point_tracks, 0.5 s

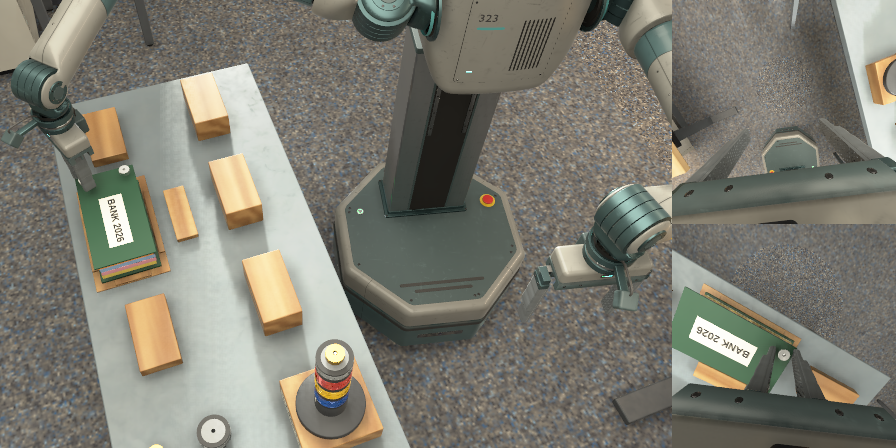R -506 -92 1355, -3 55 84, -67 -63 39, 31. L 365 133 1074, -3 54 84, -99 9 -10, 128. Base. Camera 1986, 4 -54 -84
0: (63.9, 137.7, 1.255)
1: (88.7, 184.6, 1.346)
2: (75.4, 169.2, 1.365)
10: (592.4, 270.7, 0.973)
11: (520.6, 311.9, 1.066)
12: (610.3, 302.7, 1.081)
base: (0.000, 0.000, 0.000)

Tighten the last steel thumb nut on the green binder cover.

0: (63.5, 138.0, 1.255)
1: (84.1, 180.1, 1.352)
2: (79.4, 173.7, 1.360)
10: (592.4, 270.7, 0.973)
11: (520.5, 311.9, 1.066)
12: (610.2, 302.8, 1.081)
